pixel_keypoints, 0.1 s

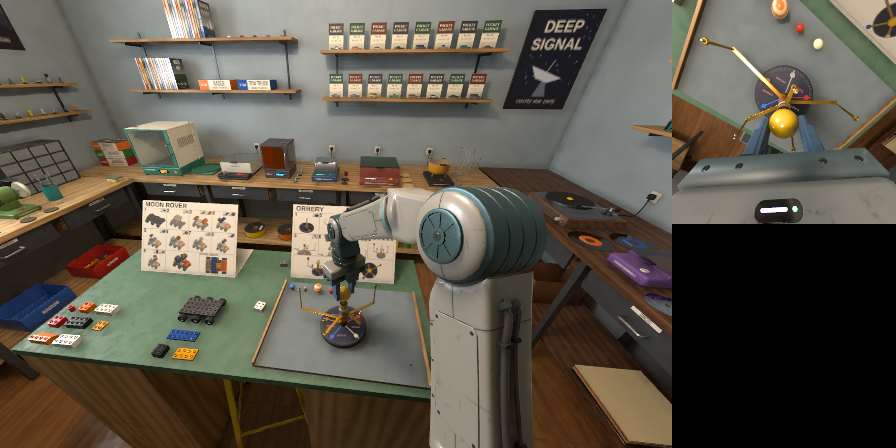R 24 199 706, 1 85 52, 84 -29 47, 40. Base. Camera 717, 0 -85 -53

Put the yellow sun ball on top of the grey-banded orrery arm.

R507554503503601523510600485 B500500500
